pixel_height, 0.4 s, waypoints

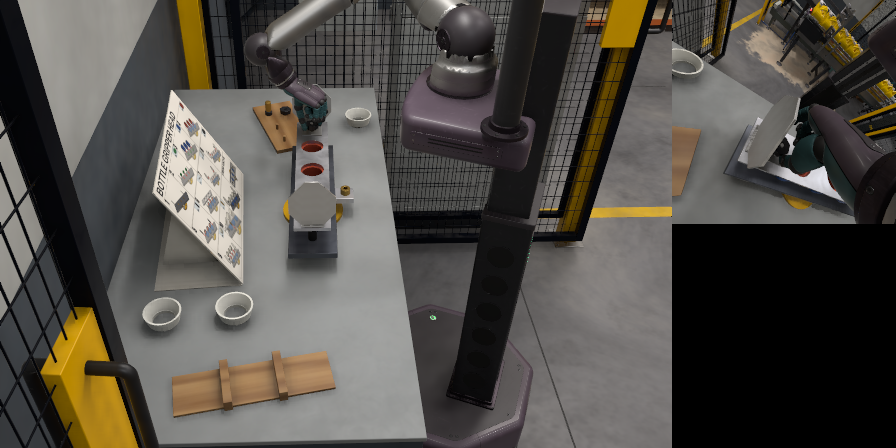R -60 880 1479, 1 100 0, 100 -1 -6, 9, tips 3 30 124, 28 65 126, 6 45 69, -10 42 61, -22 41 56. Base. Camera 1033, 0 63 77, 100 0 0

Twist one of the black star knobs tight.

R311123153500500500507t500494500i499505500m500500499l500500500 B500500500
